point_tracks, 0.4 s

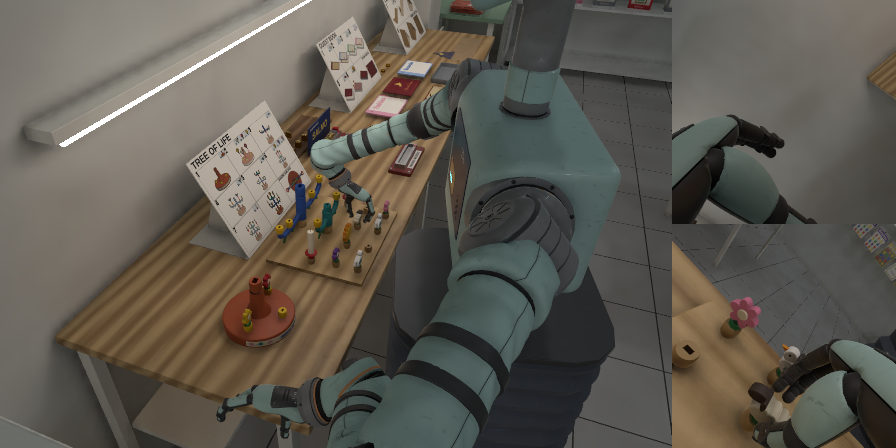R 65 -23 1480, 0 80 59, 93 21 -28, 30, tips 12 18 105, 18 61 106, 3 61 106. L -123 301 798, -42 70 58, 90 40 17, 81, tips 13 10 103, 18 -89 104, 3 -90 105. Base. Camera 925, 0 -80 -60
0: (359.3, 178.3, 1.409)
1: (349.6, 212.8, 1.487)
2: (366.5, 216.6, 1.473)
3: (0.012, 0.018, 0.105)
4: (0.018, 0.061, 0.106)
5: (0.003, 0.061, 0.106)
10: (282.9, 379.4, 0.729)
11: (284.5, 432.0, 0.806)
12: (223.3, 409.7, 0.789)
13: (0.013, 0.010, 0.103)
14: (0.018, -0.089, 0.104)
15: (0.003, -0.090, 0.105)
base: (0.000, 0.000, 0.000)

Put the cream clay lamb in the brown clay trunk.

0: (359.4, 179.0, 1.409)
1: (350.9, 213.7, 1.487)
2: (365.0, 216.8, 1.475)
3: (0.012, 0.023, 0.105)
4: (0.018, 0.056, 0.106)
5: (0.003, 0.056, 0.106)
10: (283.1, 379.3, 0.729)
11: (284.6, 431.9, 0.806)
12: (223.4, 409.6, 0.789)
